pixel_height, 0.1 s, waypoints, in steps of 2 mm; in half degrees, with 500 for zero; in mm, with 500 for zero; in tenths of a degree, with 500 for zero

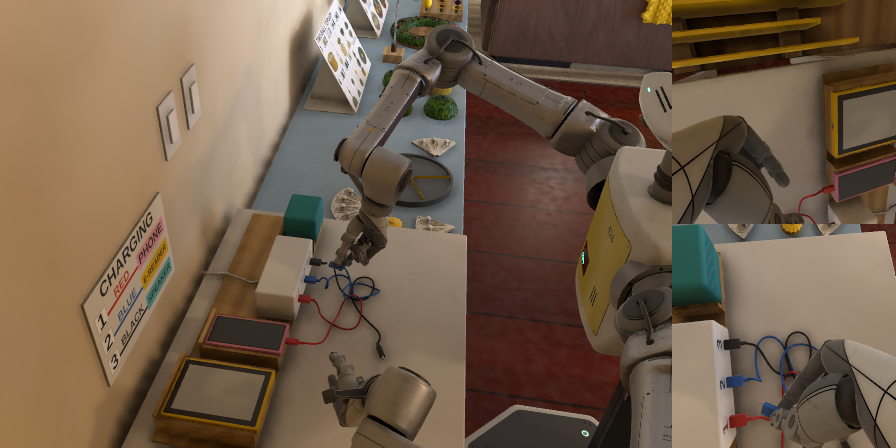R 20 864 954, -64 67 -38, 48 73 49, 0, tips 19 54 132, 16 71 136, 7 49 67, -11 47 60. L 11 841 659, -34 19 92, 2 -98 21, 16, tips 15 -28 134, 16 -74 136, 7 -47 80, -11 -44 71. Base. Camera 1805, 1 63 78, 100 -2 0

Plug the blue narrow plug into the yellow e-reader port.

R336276467501501499500t504522487i505474490m500500500r500500500 L333370482500499501501t500499500i500500500m500500500r500500500 B500500500
